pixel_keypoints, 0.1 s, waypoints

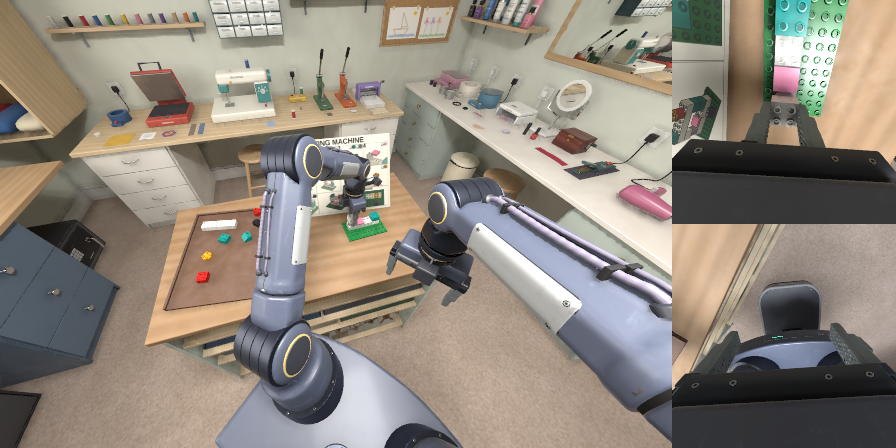R 168 123 463, 0 66 75, 82 43 -38, 110. L 63 -27 857, 0 66 75, 31 71 -63, 30. Base. Camera 691, 0 -66 -75

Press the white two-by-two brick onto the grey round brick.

R599537498551563499611613499 L517452501519498495512480506 B500500500
